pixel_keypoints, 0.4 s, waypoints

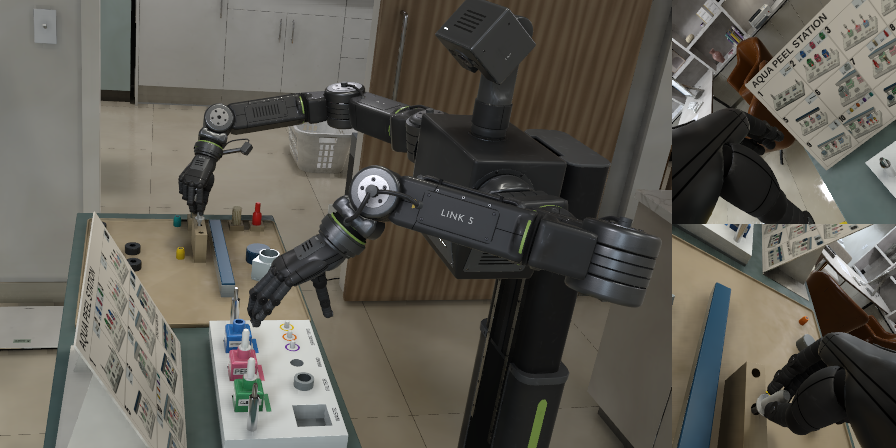R -302 -34 1843, -11 91 39, -32 34 -89, 5, tips 13 29 104, 20 47 105, 5 47 105, -8 34 53, -18 32 49. L -59 117 1107, -11 91 39, 97 0 25, 81, tips 13 10 103, 18 -89 104, 3 -90 105, -11 -90 102, -24 -88 86. Base. Camera 836, 11 -91 -39

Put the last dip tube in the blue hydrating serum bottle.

R368364487368440486363444489t501508498i499495498m500496498r500500497l501500497 L463507500491628500418631500 B500500500
